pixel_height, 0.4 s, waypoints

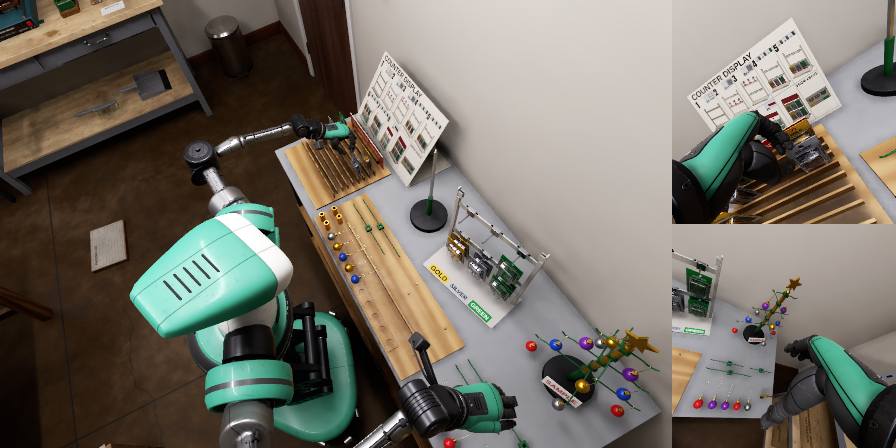R 140 868 101, 0 100 0, 99 0 12, 96, tips 15 -12 123, 21 106 124, 4 106 125, -13 107 122, -28 104 102. L -111 1161 987, 22 98 -4, -89 18 -43, 13, tips 14 -30 124, 24 -58 125, 6 -58 125, -10 -41 61, -21 -40 56. Base. Camera 1301, -11 86 50, 99 13 0

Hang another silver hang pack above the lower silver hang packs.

R471402433 L351150122500500500504t501499500i500495500m500495500r500501505l500500504 B500500500
